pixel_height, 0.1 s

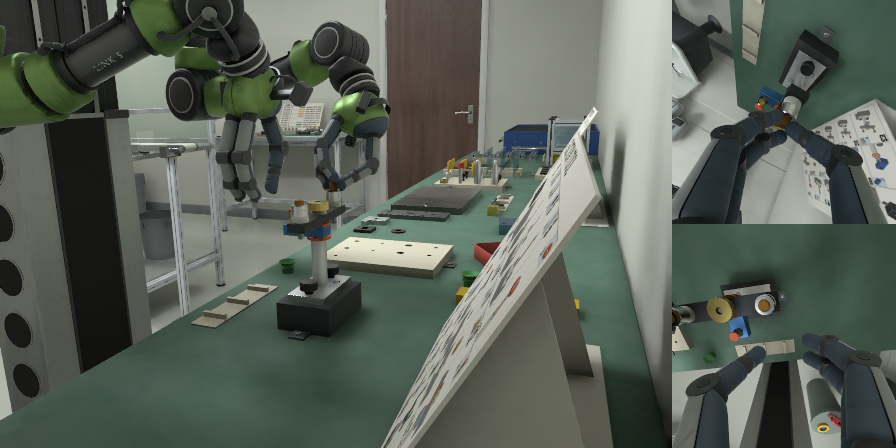R -103 109 701, 0 100 0, -43 0 -90, 40, tips 0 -29 145, 12 28 147, -12 28 147. L -3 117 799, -35 75 -56, 93 34 -12, 0, tips 0 10 144, 12 -10 147, -12 -3 145. Base. Camera 313, -1 23 97, 100 3 0

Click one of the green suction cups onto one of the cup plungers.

R258184204500500500501t500500500i500501500m500500500 L334180192500500501500t500500500i500509496m500500500 B500500500
